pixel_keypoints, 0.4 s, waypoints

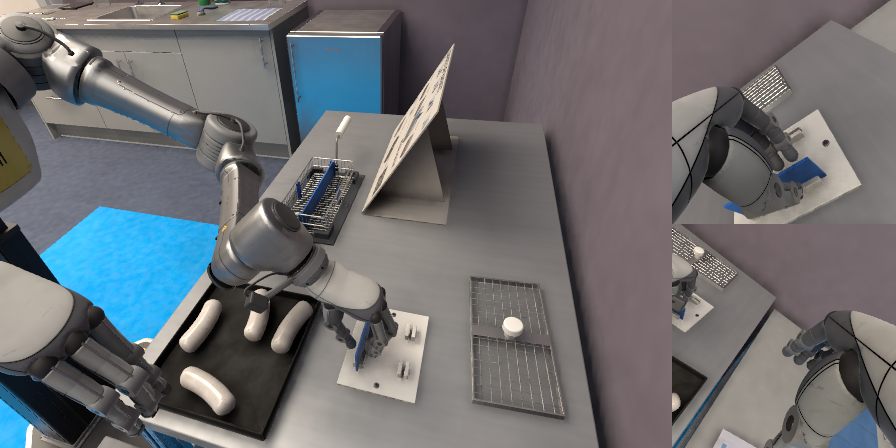R -219 140 367, 7 77 63, 95 13 -26, 104, tips 9 -10 133, 25 112 135, 7 113 135, -11 113 131. L 40 185 624, 15 78 61, -96 -4 29, 19, tips 16 -33 134, 26 -69 135, 6 -68 135, -11 -44 71. Base. Camera 583, -7 -77 -63

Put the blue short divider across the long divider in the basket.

R188596500210704500317751500 L515598500516674498533677503t501494500i500508500m500506500r500500500 B500500500
